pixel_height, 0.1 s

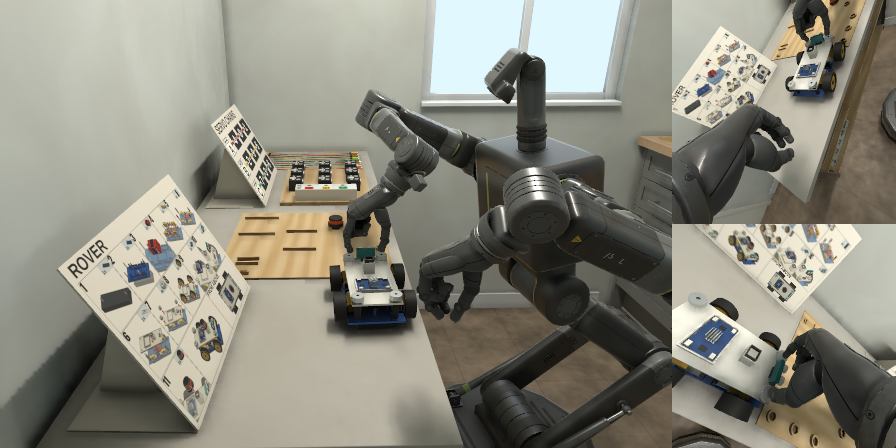R 64 452 986, 0 100 0, -100 0 -8, 34, tips 15 13 124, 15 80 125, 6 43 72, -10 40 63, -22 40 56. L 168 400 642, 1 100 0, 78 0 -63, 5, tips 15 -36 124, 24 -56 125, 6 -57 125, -10 -40 66, -21 -39 59. Base. Camera 551, 0 38 93, 100 0 0

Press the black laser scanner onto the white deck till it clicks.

R363234121499501501520t500485500i500515500m500500502r500500501l500500502 Lt500500500m500500500r499501500l500500500 B500500500
